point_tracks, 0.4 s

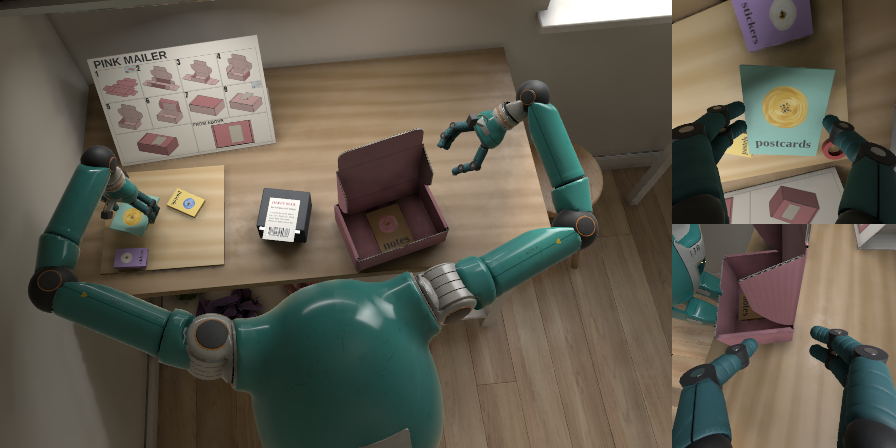R 276 -161 1530, -65 49 58, -28 -86 42, 58, tips 0 -38 145, 12 37 147, -12 37 147. L -505 -32 1601, 4 44 90, -96 -22 15, 86, tips 0 53 146, 12 -50 146, -12 -50 146. Base. Camera 2286, -3 -44 -90
0: (490.5, 126.3, 1.461)
1: (456.6, 169.1, 1.514)
2: (445.0, 142.3, 1.547)
3: (0.000, -0.038, 0.145)
4: (0.012, 0.037, 0.147)
5: (-0.012, 0.037, 0.147)
10: (116.1, 186.5, 1.493)
11: (113.4, 205.5, 1.609)
12: (152.3, 214.6, 1.593)
13: (0.000, 0.053, 0.146)
14: (0.012, -0.050, 0.146)
15: (-0.012, -0.050, 0.146)
base: (0.000, 0.000, 0.000)

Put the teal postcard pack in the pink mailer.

0: (490.5, 126.2, 1.461)
1: (456.6, 169.0, 1.514)
2: (445.1, 142.2, 1.547)
10: (150.1, 190.5, 1.456)
11: (147.0, 212.5, 1.568)
12: (183.0, 216.3, 1.559)
13: (0.000, 0.044, 0.146)
14: (0.012, -0.044, 0.147)
15: (-0.012, -0.044, 0.147)
